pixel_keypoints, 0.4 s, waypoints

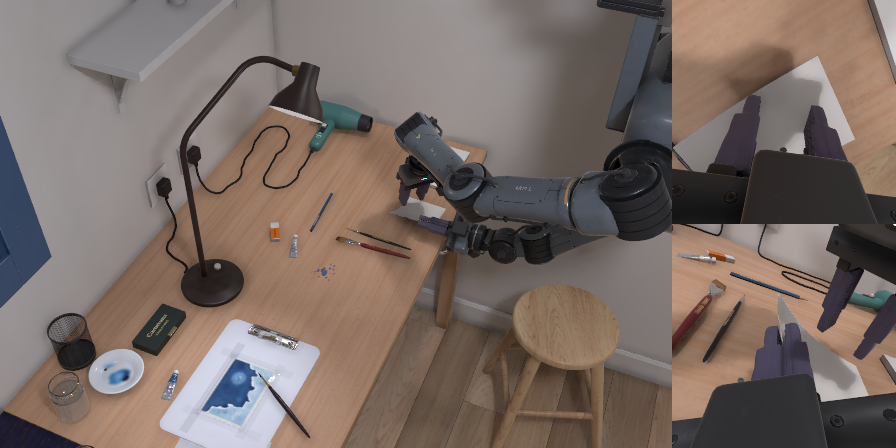R 219 -4 1961, -92 -27 30, 34 -92 20, 4. L 195 -71 2023, -10 56 83, 91 -28 30, 40. Base. Camera 2139, -1 -73 -68

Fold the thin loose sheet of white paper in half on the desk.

R634507501586492500589483502 L583401487586440487565447489 B500500500
